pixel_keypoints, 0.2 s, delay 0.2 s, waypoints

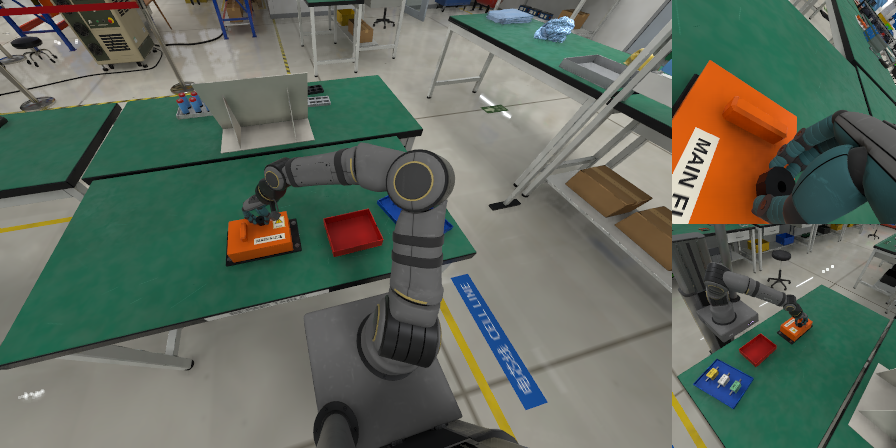R -229 -9 678, 2 58 82, -99 -11 10, 23, tips 13 22 104, 18 56 105, 3 58 105. Base. Head -14 54. Camera 622, 0 -58 -81

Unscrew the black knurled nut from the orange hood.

R412451500429488512420497487t501521493i499487496m500492498 B500501500 E500500
